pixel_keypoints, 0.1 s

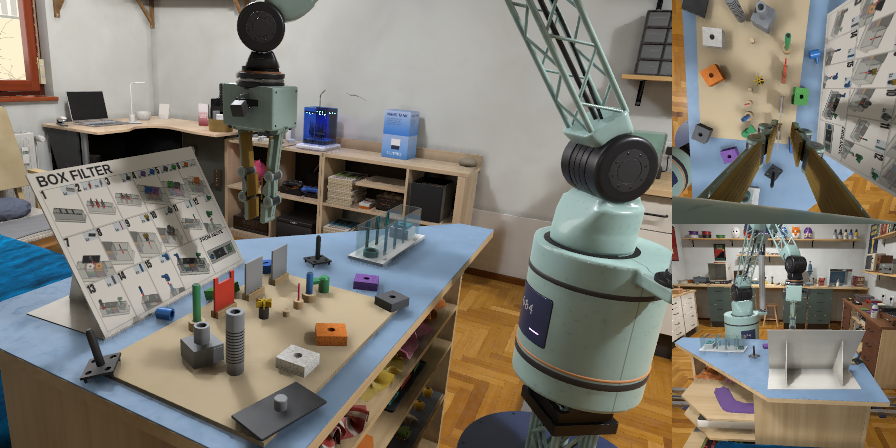R -153 -31 1040, -5 95 31, -86 -20 46, 27. Base. Camera 465, 6 -96 -29

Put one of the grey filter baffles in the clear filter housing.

R421397483429491482410485481 B500500500
